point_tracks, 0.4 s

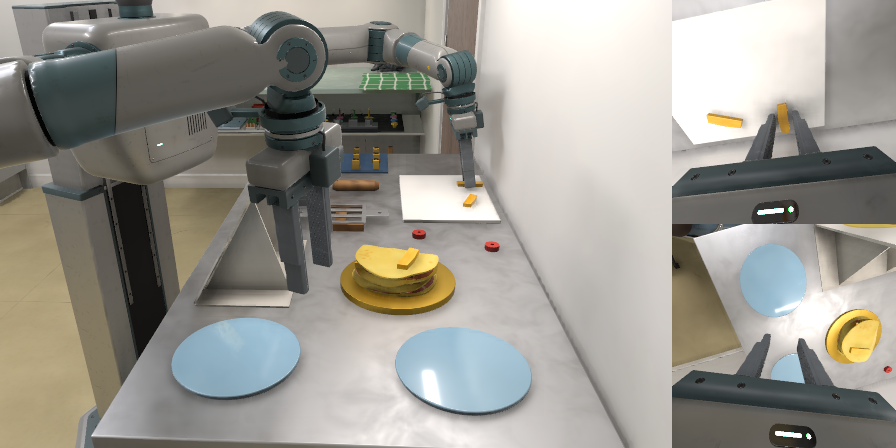R -31 54 686, 7 87 49, 46 -47 76, 50. L 314 -105 1334, 19 90 38, 9 -40 91, 31. Camera 478, -2 -91 -41
0: (299.0, 178.1, 0.628)
1: (294.6, 283.5, 0.660)
2: (323.0, 253.1, 0.713)
10: (462.5, 129.4, 1.288)
11: (466.6, 175.1, 1.357)
12: (469.3, 182.2, 1.311)

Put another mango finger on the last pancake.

0: (299.1, 178.1, 0.628)
1: (294.7, 283.5, 0.660)
2: (323.1, 253.1, 0.713)
10: (462.3, 129.7, 1.287)
11: (466.6, 175.4, 1.355)
12: (469.1, 182.4, 1.311)
